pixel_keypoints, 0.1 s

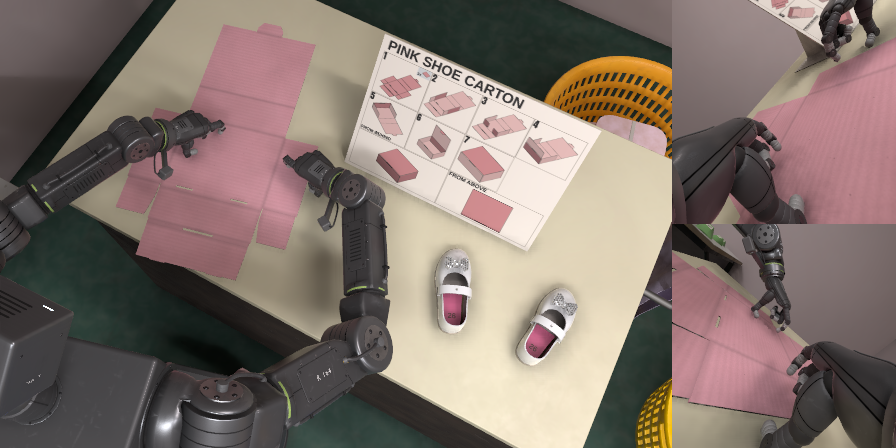R -75 -97 1392, -28 9 96, -68 -72 -13, 38, tips 13 4 96, 13 74 97, 5 36 62, -8 34 55, -18 33 50. L -273 -174 1426, 19 22 96, -77 63 1, 37, tips 12 -6 94, 13 -74 97, 5 -37 62, -8 -34 56, -18 -33 50. Base. Camera 1281, 0 -36 -93

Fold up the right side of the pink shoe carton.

R477414501474446501453412501t500500500i500500500r500500501l500500501 L351350506362394505385366505t502503503i500500500m500500501r500500500l500500501 B500500500
